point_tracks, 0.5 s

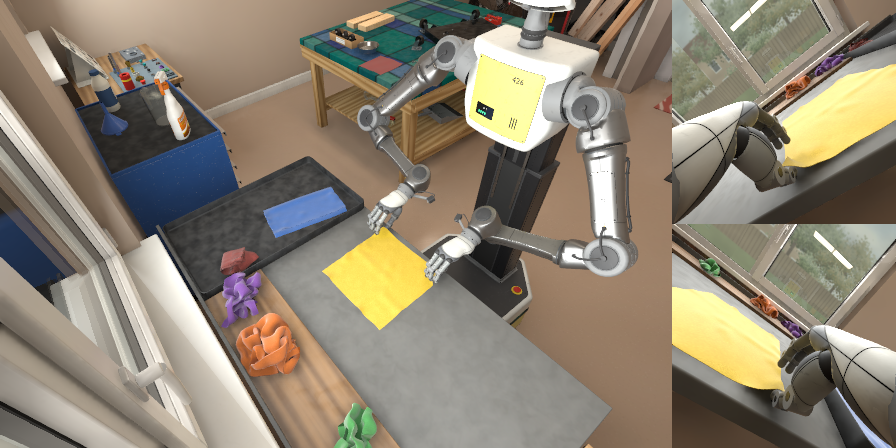R 165 18 1411, -32 83 46, -74 8 -67, 37, tips 15 26 133, 25 79 135, 7 78 135, -11 79 132. L 320 160 1259, -32 83 45, 74 -8 67, 36, tips 15 -26 133, 25 -79 135, 7 -79 135, -11 -79 132. Base. Camera 1061, -7 -69 -72
0: (393.4, 199.7, 1.357)
1: (385.7, 227.4, 1.430)
2: (375.3, 228.8, 1.392)
3: (0.015, 0.026, 0.133)
4: (0.025, 0.079, 0.135)
5: (0.007, 0.078, 0.135)
6: (-0.011, 0.079, 0.132)
10: (450.8, 242.5, 1.204)
11: (439.0, 271.1, 1.278)
12: (429.0, 274.0, 1.240)
13: (0.015, -0.026, 0.133)
14: (0.025, -0.079, 0.135)
15: (0.007, -0.079, 0.135)
16: (-0.011, -0.079, 0.132)
base: (0.000, 0.000, 0.000)

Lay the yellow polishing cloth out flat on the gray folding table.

0: (394.5, 199.2, 1.361)
1: (388.0, 226.7, 1.440)
2: (375.2, 228.4, 1.393)
3: (0.012, 0.012, 0.135)
5: (0.007, 0.079, 0.135)
6: (-0.011, 0.079, 0.131)
10: (452.2, 242.0, 1.207)
11: (441.6, 270.3, 1.285)
12: (429.2, 274.0, 1.238)
13: (0.012, -0.012, 0.135)
14: (0.025, -0.079, 0.136)
